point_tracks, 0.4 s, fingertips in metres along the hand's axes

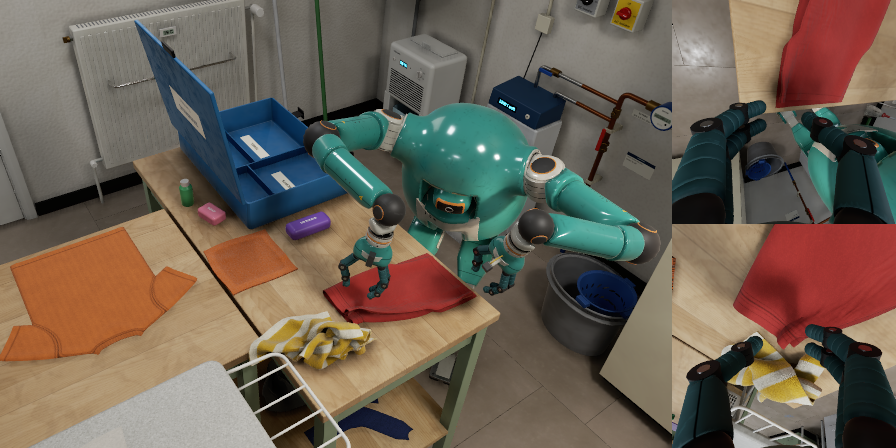R 57 149 1443, -25 77 59, 94 34 -4, 47, tips 0 -33 146, 12 31 147, -12 31 147. L 355 126 1435, -26 52 82, -53 -78 33, 39, tips 0 28 146, 12 -28 147, -12 -28 147. Base. Camera 1925, 4 -76 -64
0: (373.2, 247.9, 1.372)
1: (345.8, 280.1, 1.444)
2: (371.9, 289.7, 1.441)
3 thumb: (0.000, -0.033, 0.146)
4 index: (0.012, 0.031, 0.147)
5 middle: (-0.012, 0.031, 0.147)
10: (507.9, 251.6, 1.336)
11: (475.7, 265.7, 1.444)
12: (490.7, 285.6, 1.425)
13 thumb: (0.000, 0.028, 0.146)
14 index: (0.012, -0.028, 0.147)
15 middle: (-0.012, -0.028, 0.147)
base: (0.000, 0.000, 0.000)

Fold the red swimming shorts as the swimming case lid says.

0: (367.0, 246.5, 1.382)
1: (342.1, 282.3, 1.449)
2: (370.6, 285.9, 1.458)
3 thumb: (0.000, -0.035, 0.146)
4 index: (0.012, 0.034, 0.147)
5 middle: (-0.012, 0.034, 0.147)
10: (509.5, 247.5, 1.324)
11: (478.8, 264.9, 1.431)
12: (494.6, 284.2, 1.409)
